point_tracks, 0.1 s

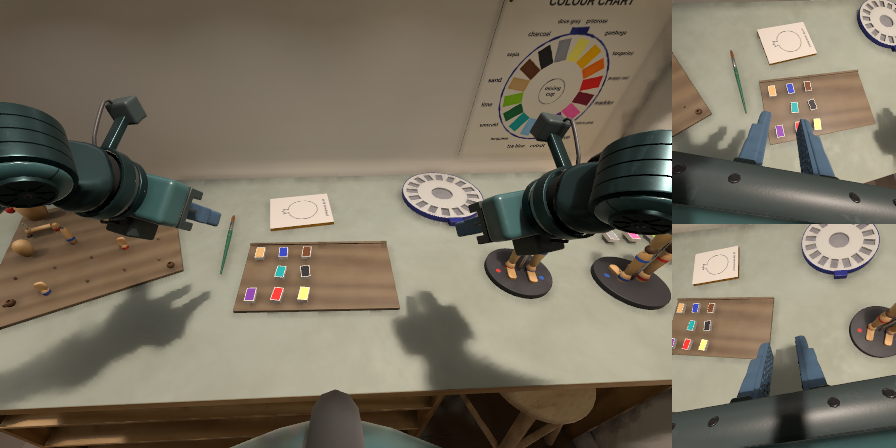R 198 3 426, -17 16 97, 96 -17 20, 26. L -193 -13 426, 22 18 96, 94 23 -26, 30. Base. Head 0 41. Camera 508, 0 -75 -66
0: (546.6, 207.3, 0.309)
1: (460.0, 228.1, 0.421)
2: (488.3, 222.4, 0.430)
10: (122.7, 189.5, 0.311)
11: (213.6, 217.6, 0.419)
12: (184.8, 209.8, 0.432)
base: (0.000, 0.000, 0.000)
head: (-0.002, 0.720)

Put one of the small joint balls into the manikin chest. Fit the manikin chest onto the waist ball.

0: (546.6, 207.3, 0.309)
1: (459.9, 228.1, 0.421)
2: (488.3, 222.4, 0.430)
10: (122.5, 189.6, 0.311)
11: (213.5, 217.6, 0.419)
12: (184.6, 209.9, 0.432)
base: (0.002, 0.034, 0.003)
